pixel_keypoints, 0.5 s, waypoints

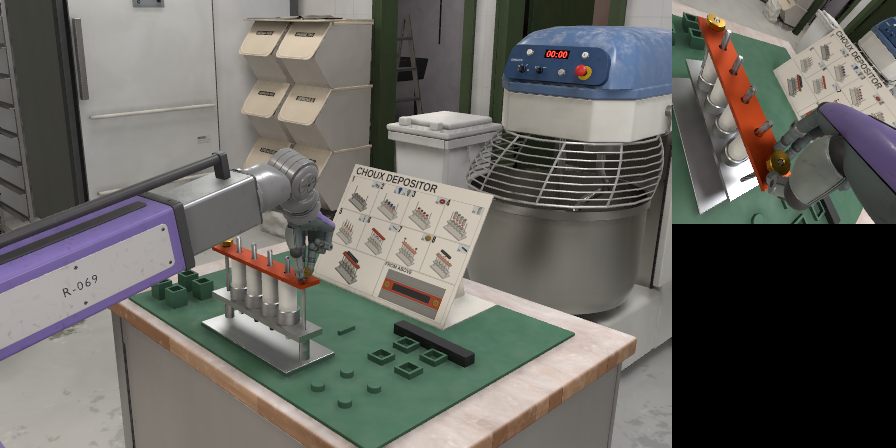R -59 82 1254, 1 96 28, 21 -28 94, 23, tips 15 29 122, 23 68 123, 6 66 123, -8 28 65, -17 31 57. Base. Camera 1550, 0 -95 -30

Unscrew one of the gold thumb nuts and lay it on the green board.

R465470498470572499461559501t499499500i500501500m500501500r500500501l500500500 B500500500
